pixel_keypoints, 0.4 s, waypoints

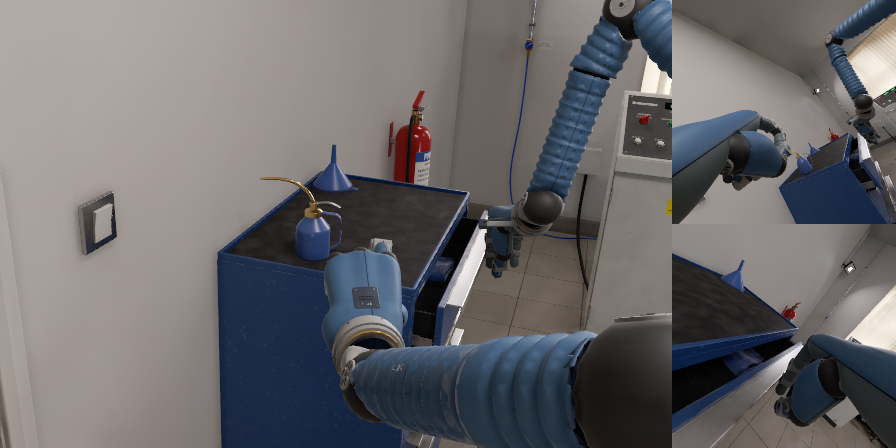R 395 99 1810, -3 81 59, 1 -59 81, 7, tips 26 58 198, 37 92 201, 7 91 199, -22 91 194. L 43 134 1143, -10 31 95, 3 95 -31, 0, tips 56 -124 151, 50 -175 193, 10 -64 104, -18 -60 95. Camera 840, 4 -93 -37

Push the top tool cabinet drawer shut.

R652496506644561504642548508t500501500i500502501m500500500r500500500 L538602500527637500526618500t500500500i500500501m500500500r500500500
